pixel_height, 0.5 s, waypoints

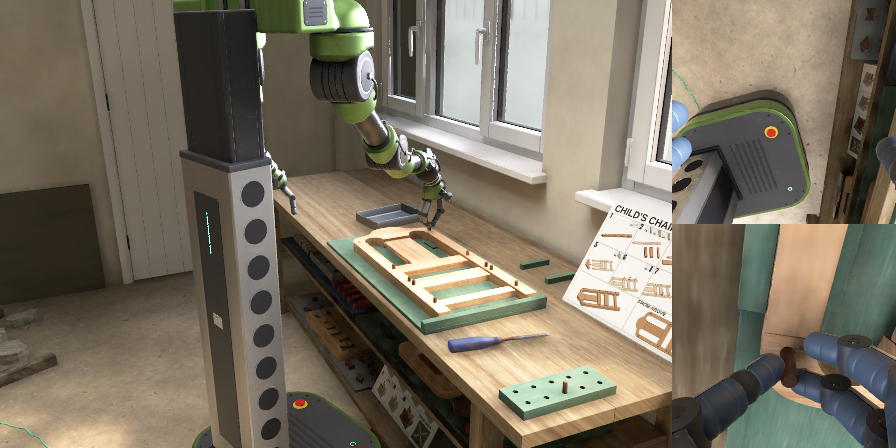R 305 715 2081, -7 100 -1, -80 -6 -59, 6, tips 0 -8 145, 12 20 147, -12 10 146. L -230 660 2080, -1 100 0, 95 1 31, 111, tips 0 65 146, 12 -63 147, -12 -63 147. Base. Camera 774, -1 32 95, 100 3 0

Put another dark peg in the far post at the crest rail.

R430224052500500500494t500506498i500500500m500493497 L274212114500500500500t500500500i500500500m500500500 B500500500
